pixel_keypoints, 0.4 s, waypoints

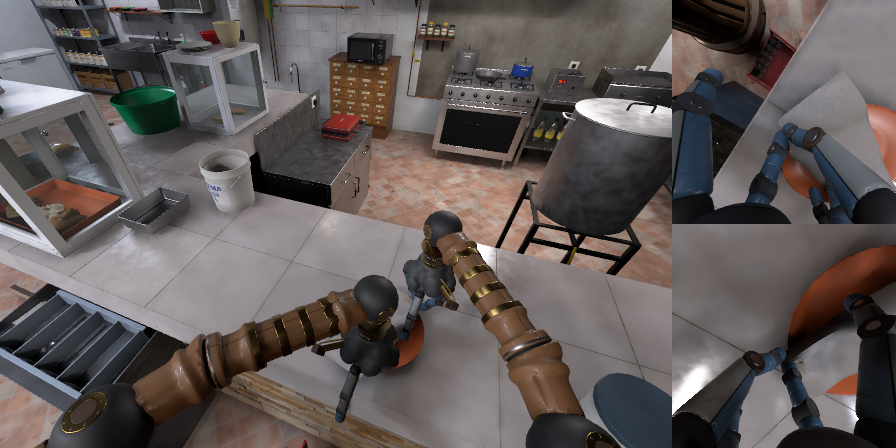R 241 226 849, 1 76 65, -85 -34 41, 0, tips 0 -9 181, 115 0 177, -1 8 183, -116 0 177. L 71 346 713, 0 76 65, -85 -34 41, 0, tips 0 10 182, 116 0 177, 0 -4 181, -116 0 177. Camera 771, -1 -76 -65

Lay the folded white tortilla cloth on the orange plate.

R591576500589621495577613505t500485498i524500487m501515497r475500484 L532677500521708505536721494t500514498i523500486m500481499r473500484
